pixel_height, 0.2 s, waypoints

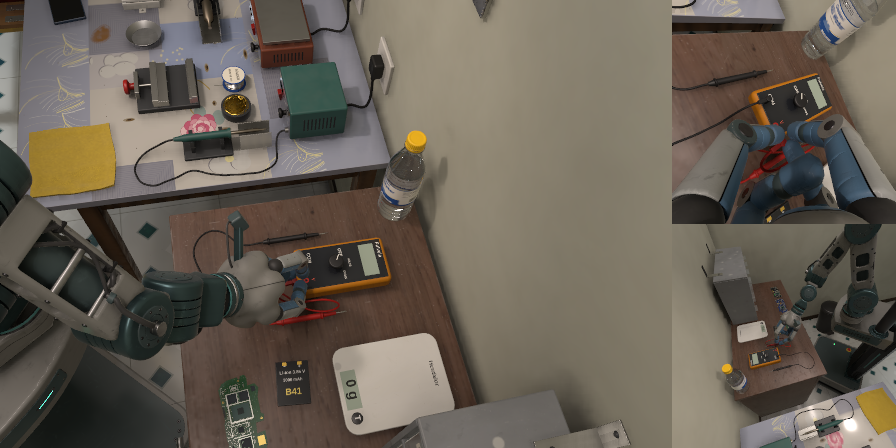R 3 836 345, 54 72 43, 63 0 -78, 5, tips 0 -12 158, 18 0 158, 0 11 159, 23 0 98. Camera 923, 7 88 47, 100 -8 0

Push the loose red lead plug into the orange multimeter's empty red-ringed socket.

R293287078500491500495t500503498i500500500m500493496r500500500
